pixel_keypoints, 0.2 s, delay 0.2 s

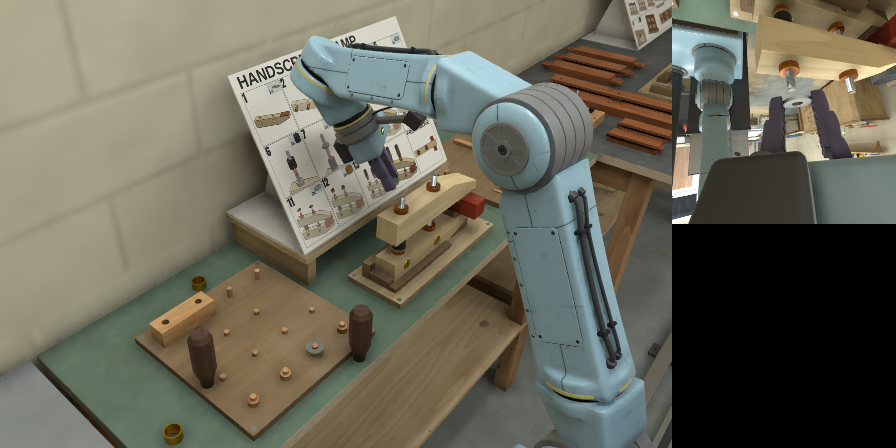R 80 -66 928, 49 77 42, 19 -56 81, 25. Base. Camera 665, 0 -82 -57

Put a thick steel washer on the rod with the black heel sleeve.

R519332514554434524556424503
